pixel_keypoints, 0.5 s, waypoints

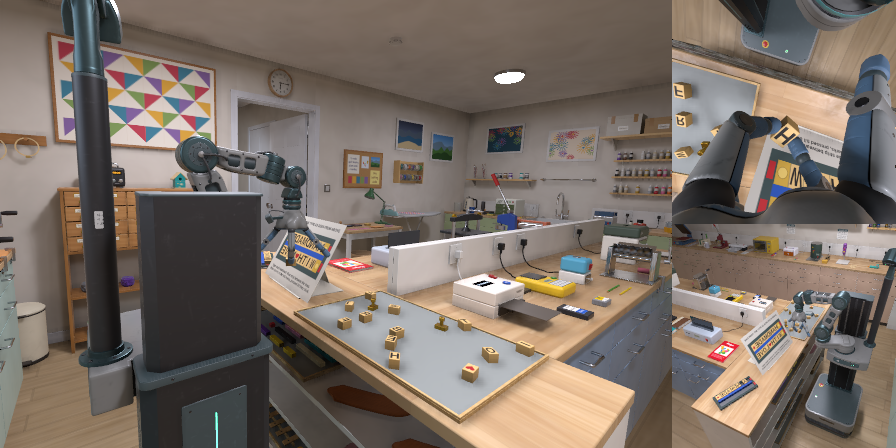R -147 109 1092, -3 99 12, -14 -13 98, 21, tips 0 -19 158, 118 0 143, 0 21 158, -118 0 143. Base. Camera 417, 3 -99 -13

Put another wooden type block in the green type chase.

R455494499455549506454547493t500502499i500500500m500495498r500500500 B619501506
